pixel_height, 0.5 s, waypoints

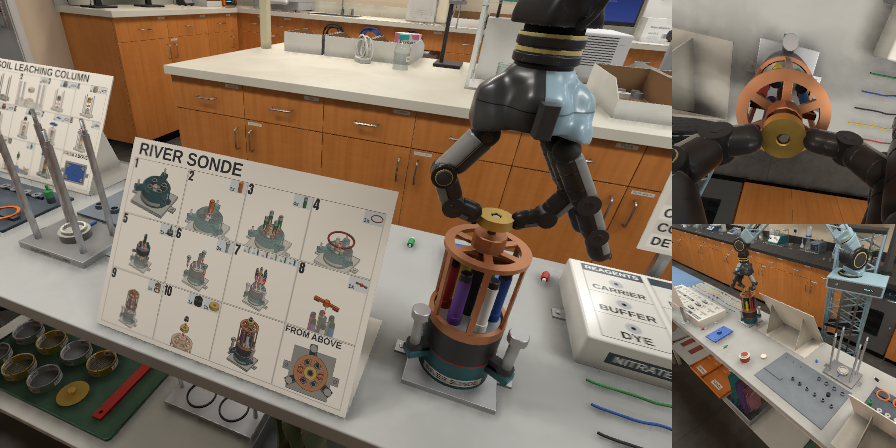R 204 226 402, 0 100 -1, 98 0 -19, 34, tips 0 -30 158, 30 108 170, 0 27 159, -30 106 171. Base. Camera 480, 3 51 86, 100 -6 0

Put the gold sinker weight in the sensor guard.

R492229243500500500485t500508497i500500500m500487495r500500500 B500500500
